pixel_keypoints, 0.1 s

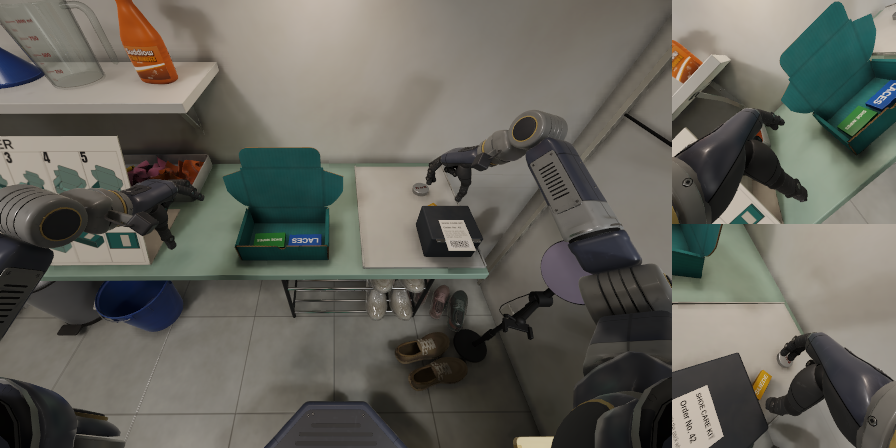R 284 -94 688, 0 65 76, -60 -61 52, 70, tips 15 5 124, 24 90 125, 6 90 125, -10 41 66, -21 39 59. L -322 -11 560, 5 46 89, -20 87 -44, 96, tips 15 13 123, 23 -106 124, 6 -106 125, -10 -40 66, -21 -39 60. Base. Head 0 49. Camera 560, 0 -66 -75

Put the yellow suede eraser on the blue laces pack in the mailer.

R619393523621465518590439519t500499500i500500500m500500500l500500500 L310441500335528500360457500t500500500i500500500m500500500r500500499l500500500 B500500500
